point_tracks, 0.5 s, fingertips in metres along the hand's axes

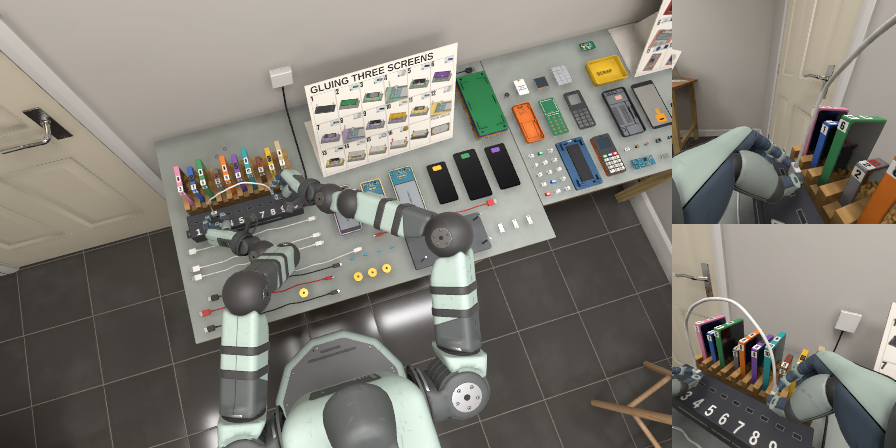R -161 -82 1155, -63 37 68, -28 -93 25, 1, tips 13 30 104, 13 51 105, 6 37 55, -8 35 49. L -326 -22 1196, -30 -66 69, 95 -27 15, 5, tips 13 -27 104, 13 -51 105, 6 -38 53, -8 -36 47. Base. Camera 1253, 2 -26 -96
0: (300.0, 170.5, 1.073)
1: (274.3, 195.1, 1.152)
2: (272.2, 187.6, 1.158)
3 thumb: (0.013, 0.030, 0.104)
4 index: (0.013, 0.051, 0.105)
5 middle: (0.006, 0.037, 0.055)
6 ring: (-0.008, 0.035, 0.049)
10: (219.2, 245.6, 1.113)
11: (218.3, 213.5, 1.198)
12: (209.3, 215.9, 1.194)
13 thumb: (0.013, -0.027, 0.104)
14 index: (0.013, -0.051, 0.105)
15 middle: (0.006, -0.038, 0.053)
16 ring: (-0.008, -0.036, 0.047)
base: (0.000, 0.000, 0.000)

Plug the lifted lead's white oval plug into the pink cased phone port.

0: (300.0, 170.5, 1.073)
1: (274.2, 194.9, 1.153)
2: (272.3, 187.7, 1.158)
3 thumb: (0.013, 0.035, 0.102)
4 index: (0.014, 0.046, 0.104)
10: (220.0, 245.8, 1.118)
11: (218.2, 214.0, 1.203)
12: (210.9, 216.0, 1.199)
13 thumb: (0.014, -0.036, 0.101)
14 index: (0.014, -0.042, 0.102)
15 middle: (0.005, -0.038, 0.053)
